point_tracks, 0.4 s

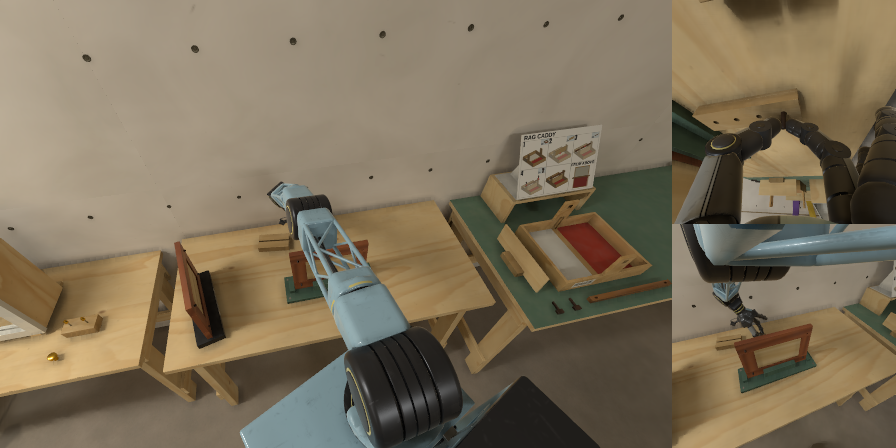R -99 54 1464, 46 63 63, 11 -74 66, 4, tips 0 -16 176, 30 118 162, 0 11 178, -30 118 163. Camera 1178, 0 -67 -74
0: (299.9, 218.1, 1.389)
1: (313.3, 236.5, 1.456)
2: (314.1, 232.6, 1.472)
3: (0.000, -0.016, 0.176)
4: (0.030, 0.118, 0.162)
5: (0.000, 0.011, 0.178)
6: (-0.030, 0.118, 0.163)

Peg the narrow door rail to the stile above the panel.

0: (299.6, 215.5, 1.377)
1: (313.1, 233.9, 1.446)
2: (313.7, 230.6, 1.459)
3: (0.000, -0.011, 0.174)
4: (0.030, 0.119, 0.162)
5: (0.000, 0.005, 0.176)
